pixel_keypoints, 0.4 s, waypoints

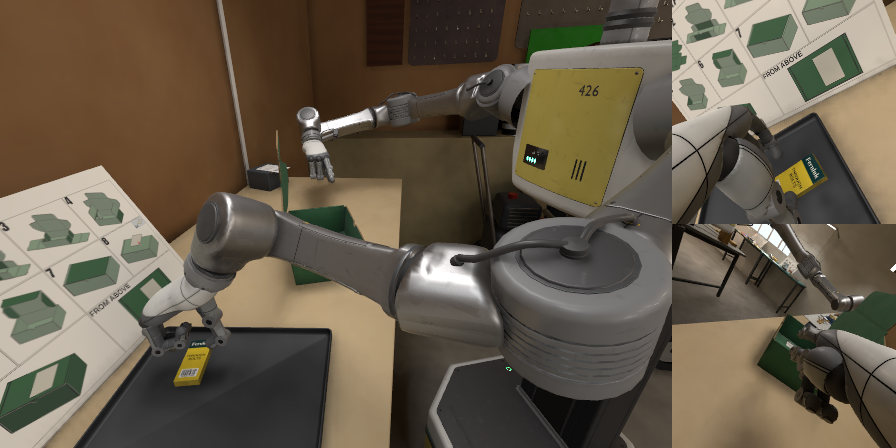R -37 -115 995, 9 98 20, 16 19 -97, 0, tips 30 105 101, 29 155 105, 5 37 83, -10 34 77. L -221 190 500, 6 90 43, 100 -8 3, 27, tips 15 -21 122, 17 -80 123, 7 -47 80, -11 -43 71. Camera 1263, -4 -90 -43

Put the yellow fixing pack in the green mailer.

R483383500487443504487443495t500500500i500500500m500500501r500500500 L334586502372679502339684501t500500500i500500500m500500501r500500499
